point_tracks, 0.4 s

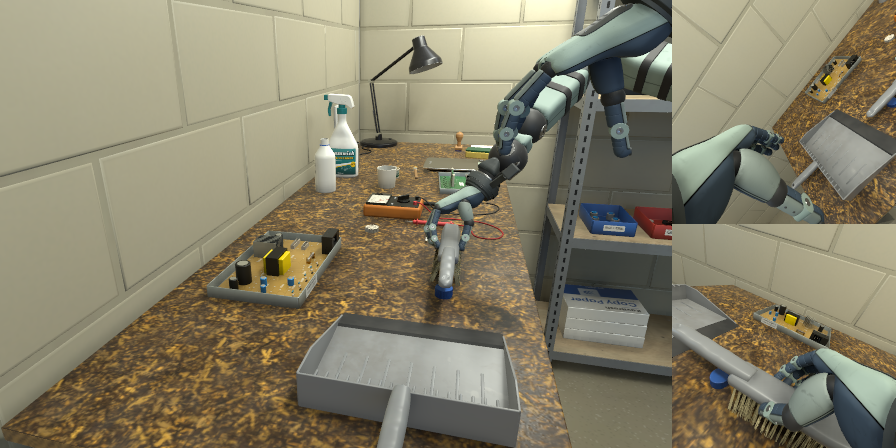R 209 37 853, -12 98 -16, -97 -8 24, 30, tips 14 16 105, 19 58 105, 4 59 105, -10 58 102. L 207 -73 421, 1 94 35, 96 9 -25, 81, tips 13 10 103, 18 -89 104, 3 -89 105, -11 -90 102. Camera 394, -2 -94 -35
0: (452.2, 180.5, 0.873)
1: (461.1, 244.0, 0.848)
2: (433.6, 241.6, 0.859)
3: (0.014, 0.016, 0.105)
4: (0.019, 0.058, 0.105)
5: (0.004, 0.059, 0.105)
6: (-0.010, 0.058, 0.102)
10: (585.0, -2.1, 0.379)
11: (622.4, 145.5, 0.408)
12: (502.8, 140.7, 0.434)
13: (0.013, 0.010, 0.103)
14: (0.018, -0.089, 0.104)
15: (0.003, -0.089, 0.105)
16: (-0.011, -0.090, 0.102)

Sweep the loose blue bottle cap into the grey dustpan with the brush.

0: (447.1, 186.2, 0.835)
1: (454.8, 251.9, 0.806)
2: (434.4, 250.8, 0.814)
3: (0.017, 0.056, 0.087)
4: (0.017, 0.034, 0.096)
5: (0.004, 0.045, 0.100)
6: (-0.010, 0.052, 0.101)
10: (584.4, -1.8, 0.379)
11: (621.8, 145.9, 0.408)
12: (502.3, 141.0, 0.434)
